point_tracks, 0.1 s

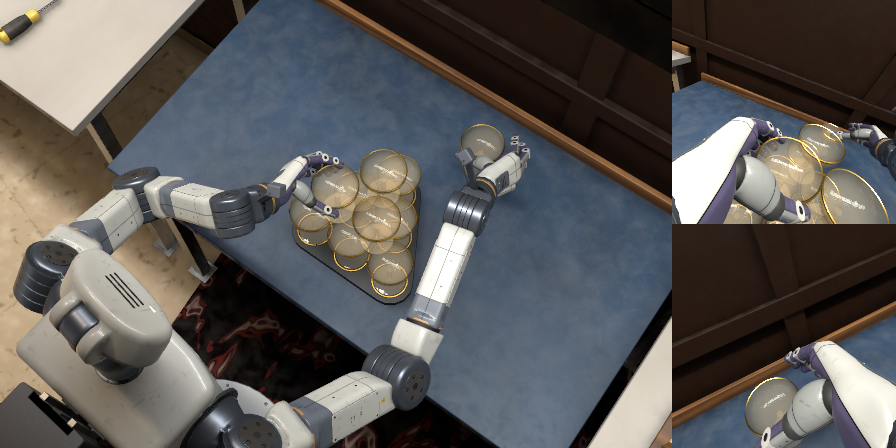R 303 -151 1847, -16 -48 86, 97 -24 5, 96, tips 15 -13 123, 21 106 124, 4 106 125, -13 107 122, -27 101 104. L -3 -65 1727, 82 27 50, -7 92 -38, 80, tips 15 1 125, 21 -95 125, 4 -92 126, -13 -89 122, -28 -91 109. Base. Camera 2560, -5 -38 -92
0: (507.1, 173.6, 1.744)
1: (459.5, 154.1, 1.844)
2: (515.6, 140.2, 1.850)
3: (0.015, -0.013, 0.123)
4: (0.021, 0.106, 0.124)
5: (0.004, 0.106, 0.125)
6: (-0.013, 0.107, 0.122)
7: (-0.027, 0.101, 0.104)
10: (278.3, 168.5, 1.667)
11: (331.3, 212.6, 1.708)
12: (335.1, 163.7, 1.747)
13: (0.015, 0.001, 0.125)
14: (0.021, -0.095, 0.125)
15: (0.004, -0.092, 0.126)
16: (-0.013, -0.089, 0.122)
17: (-0.028, -0.091, 0.109)
base: (0.000, 0.000, 0.000)

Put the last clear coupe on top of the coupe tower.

0: (502.9, 171.8, 1.772)
1: (456.2, 152.6, 1.872)
2: (511.5, 139.0, 1.878)
7: (-0.028, 0.104, 0.102)
10: (279.9, 170.1, 1.675)
11: (332.5, 210.6, 1.720)
12: (335.8, 169.0, 1.753)
13: (0.015, -0.010, 0.126)
14: (0.020, -0.086, 0.126)
15: (0.004, -0.091, 0.126)
